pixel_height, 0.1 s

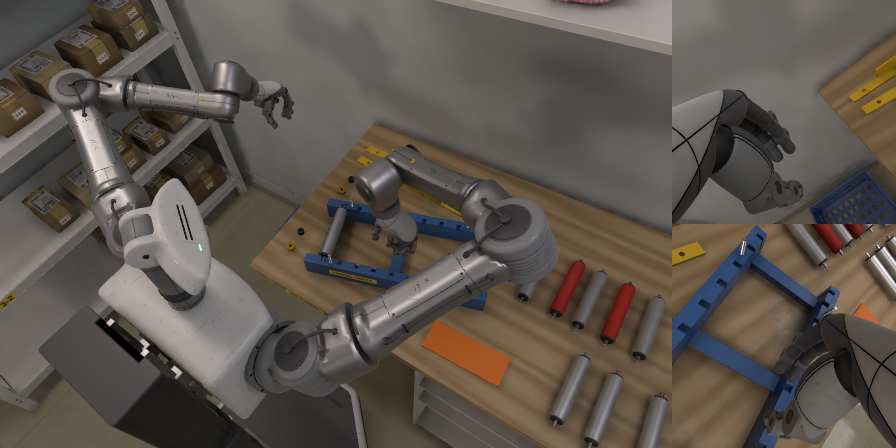R 10 959 634, -40 91 14, 84 42 -34, 42, tips 14 21 134, 26 80 135, 7 80 135, -11 44 71. L -269 881 1026, 0 100 0, -60 0 -80, 30, tips 15 -27 134, 26 -74 135, 7 -74 135, -11 -43 71. Base. Camera 1103, -10 80 59, 99 12 0

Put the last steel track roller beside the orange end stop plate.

R371229143504497506501t500500500i500500500m500500500r500500500 L279118222500500500501t500500499m500500500r500499499 B500500500
